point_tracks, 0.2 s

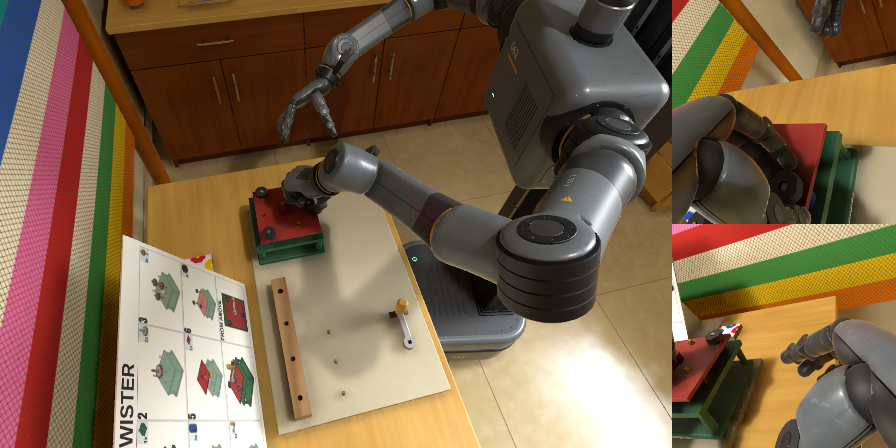R -65 -218 994, 11 99 7, -99 12 -7, 96, tips 17 -13 122, 29 106 123, 6 107 125, -18 107 121. L -58 -47 882, -1 55 83, 83 47 -31, 31, tips 16 -23 124, 26 -71 125, 6 -71 125, -13 -40 66. Base. Camera 827, 2 -55 -84
0: (302.2, 82.9, 0.986)
1: (331.7, 130.7, 0.998)
2: (284.1, 135.6, 0.990)
3: (0.017, -0.013, 0.122)
4: (0.029, 0.106, 0.123)
5: (0.006, 0.107, 0.125)
6: (-0.018, 0.107, 0.121)
10: (305.0, 163.7, 0.782)
11: (317.6, 206.8, 0.874)
12: (298.3, 196.0, 0.890)
13: (0.016, -0.023, 0.124)
14: (0.026, -0.071, 0.125)
15: (0.006, -0.071, 0.125)
16: (-0.013, -0.040, 0.066)
base: (0.000, 0.000, 0.000)

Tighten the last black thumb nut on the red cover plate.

0: (302.1, 82.6, 0.986)
1: (331.7, 130.4, 0.998)
2: (284.0, 135.3, 0.990)
10: (304.6, 163.6, 0.780)
11: (317.9, 204.7, 0.876)
12: (296.0, 197.2, 0.885)
13: (0.017, -0.022, 0.124)
14: (0.025, -0.071, 0.125)
